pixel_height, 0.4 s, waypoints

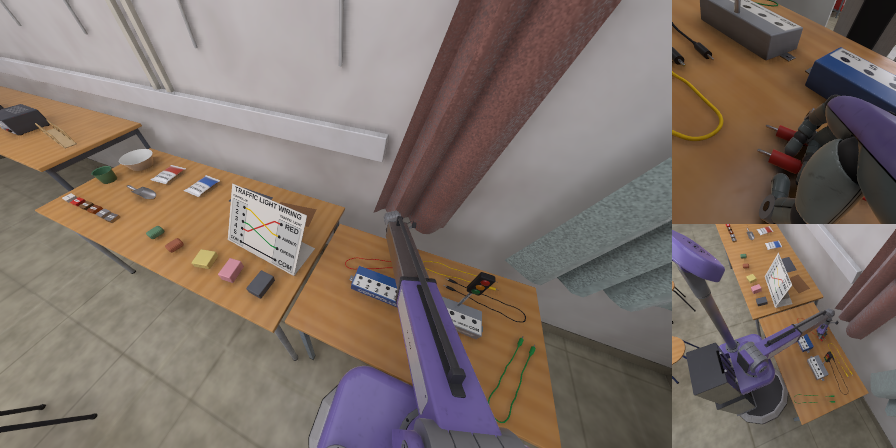R 338 929 571, 38 92 -4, -9 -1 -100, 6, tips 17 30 104, 18 65 105, 6 36 87, -9 31 78, -18 33 71. Base. Head 23 49. Camera 926, 0 75 66, 100 0 0

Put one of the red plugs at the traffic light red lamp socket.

R405261000500500500501i499501501m499500500r499499500l500500501 B500500500 E500500
